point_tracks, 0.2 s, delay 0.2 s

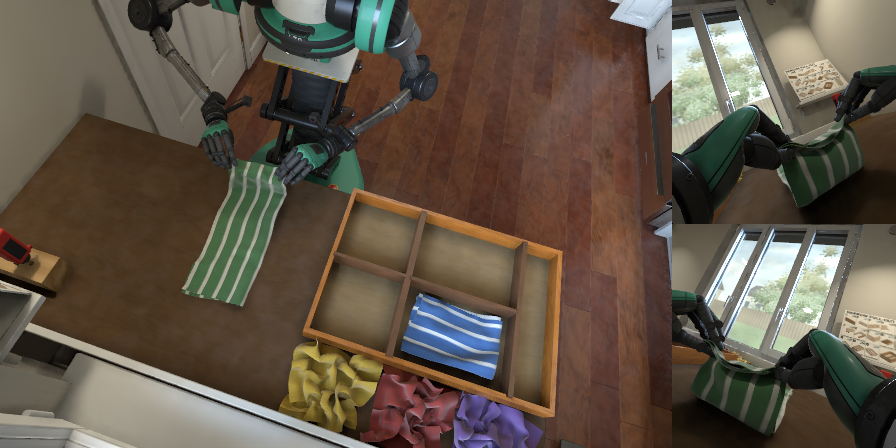R -281 -168 1114, 33 94 5, 3 5 -100, 0, tips 14 41 125, 21 53 126, 3 49 125, -12 47 122, -27 49 109. L -151 -137 1112, -75 65 14, 20 2 98, 0, tips 15 -35 126, 21 -49 125, 4 -49 126, -13 -47 122, -28 -49 110. Base. Camera 1764, 7 -47 -88
0: (216.7, 119.5, 1.108)
1: (232.8, 161.8, 1.124)
2: (231.1, 161.1, 1.104)
3: (0.014, 0.041, 0.125)
4: (0.021, 0.053, 0.126)
5: (0.003, 0.049, 0.125)
6: (-0.012, 0.047, 0.122)
7: (-0.027, 0.049, 0.109)
10: (312.1, 143.0, 1.095)
11: (280.7, 173.2, 1.121)
12: (278.2, 172.2, 1.102)
13: (0.015, -0.035, 0.126)
14: (0.021, -0.049, 0.125)
15: (0.004, -0.049, 0.126)
16: (-0.013, -0.047, 0.122)
17: (-0.028, -0.049, 0.110)
base: (0.000, 0.000, 0.000)

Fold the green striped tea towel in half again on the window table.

0: (214.6, 119.3, 1.093)
1: (231.5, 162.1, 1.114)
2: (229.8, 161.7, 1.094)
3: (0.019, 0.073, 0.111)
4: (0.019, 0.031, 0.117)
5: (0.004, 0.042, 0.121)
7: (-0.028, 0.050, 0.109)
10: (310.8, 143.4, 1.081)
11: (279.4, 173.8, 1.111)
12: (276.8, 173.0, 1.092)
13: (0.016, -0.054, 0.119)
14: (0.020, -0.040, 0.121)
15: (0.005, -0.043, 0.123)
17: (-0.028, -0.048, 0.110)
